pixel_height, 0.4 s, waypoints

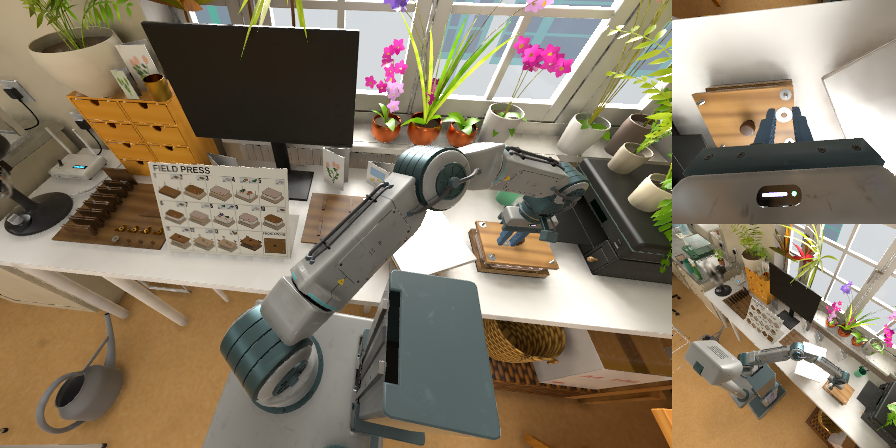R 484 616 409, 1 100 0, -99 1 11, 23. Base. Head -80 53. Camera 773, 0 80 61, 100 0 0

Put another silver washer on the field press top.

R506240157500500500477 B392500499
